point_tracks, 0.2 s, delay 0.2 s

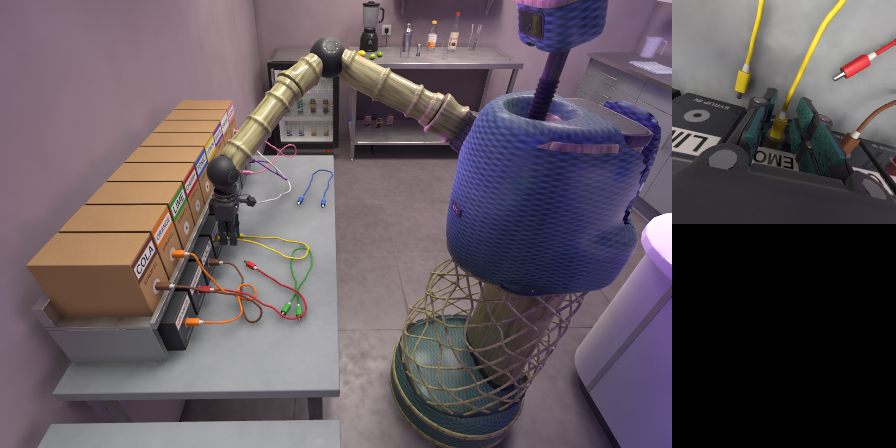R -334 38 1132, -10 79 61, 2 61 -79, 28. Base. Camera 1637, 1 -79 -61
0: (225.7, 203.9, 1.060)
1: (230.6, 230.4, 1.151)
2: (227.3, 240.1, 1.113)
base: (0.000, 0.000, 0.000)

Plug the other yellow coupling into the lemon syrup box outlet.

0: (228.9, 195.1, 1.051)
1: (234.0, 220.8, 1.149)
2: (229.4, 233.5, 1.099)
